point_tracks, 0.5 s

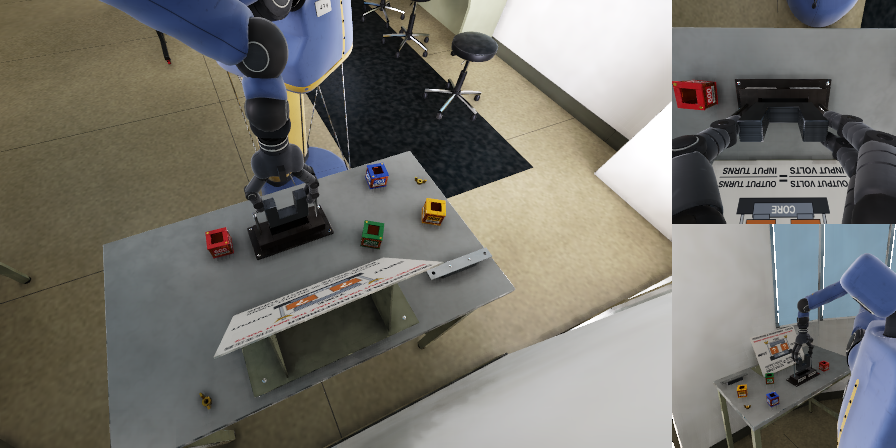R -128 -62 780, -2 54 84, 94 -28 20, 103, tips 0 -65 177, 15 60 178, -15 61 178. Base. Camera 783, 3 -54 -84
0: (277.4, 164.5, 0.679)
1: (259.7, 204.6, 0.768)
2: (307.6, 191.8, 0.792)
3: (0.000, -0.065, 0.177)
4: (0.015, 0.060, 0.178)
5: (-0.015, 0.061, 0.178)
base: (0.000, 0.000, 0.000)

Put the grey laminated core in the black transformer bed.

0: (278.8, 171.1, 0.700)
1: (264.2, 208.8, 0.789)
2: (305.2, 198.0, 0.811)
3: (0.000, -0.029, 0.173)
4: (0.015, 0.031, 0.175)
5: (-0.015, 0.032, 0.176)
